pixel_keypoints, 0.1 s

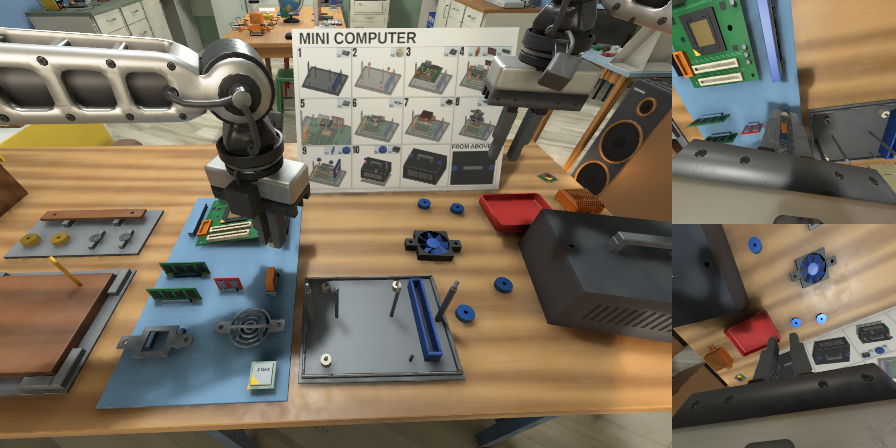R 255 -111 432, 0 71 70, -98 -12 12, 17. L -92 18 409, 0 71 70, 94 24 -24, 11. Base. Head -6 45. Camera 371, 0 -71 -70

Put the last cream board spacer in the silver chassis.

R707258499 L446407392464529414451521413
